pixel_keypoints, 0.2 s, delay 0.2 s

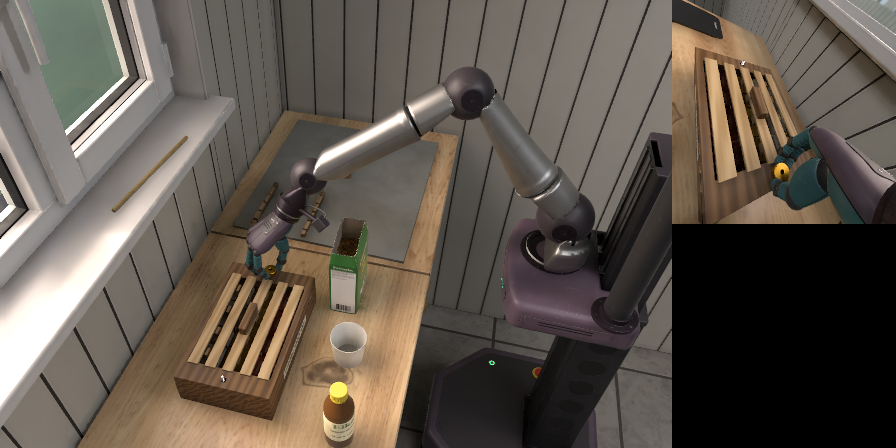R -144 100 1270, 1 73 69, -87 34 -35, 19, tips 15 29 124, 24 62 125, 6 64 126, -10 43 56, -22 41 51. Base. Camera 1052, -1 -72 -69

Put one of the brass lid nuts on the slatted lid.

R429508500439565495428567505t501513496i498495499m500491497r500500500l500500500 B500500500
